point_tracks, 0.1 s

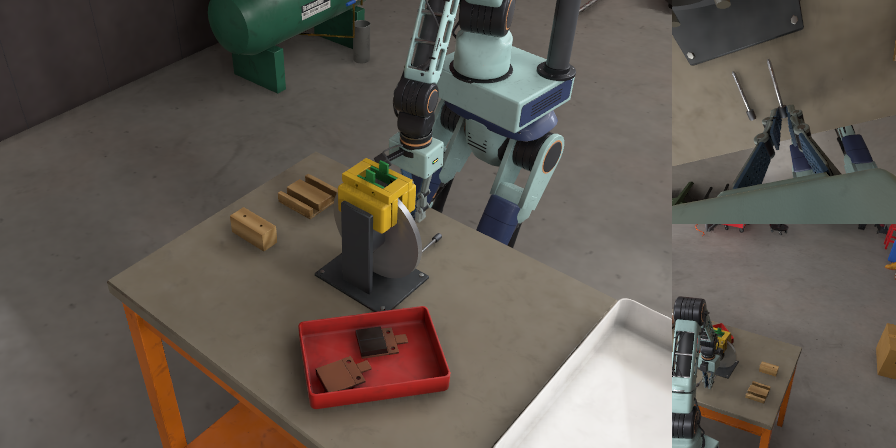R 168 -29 1602, 6 75 66, -74 -41 54, 12. Camera 1839, -2 -78 -63
0: (414.7, 164.3, 1.522)
1: (420.5, 212.5, 1.593)
2: (408.3, 206.4, 1.610)

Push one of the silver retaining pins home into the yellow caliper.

0: (416.3, 145.8, 1.493)
1: (419.4, 194.9, 1.566)
2: (411.7, 191.1, 1.577)
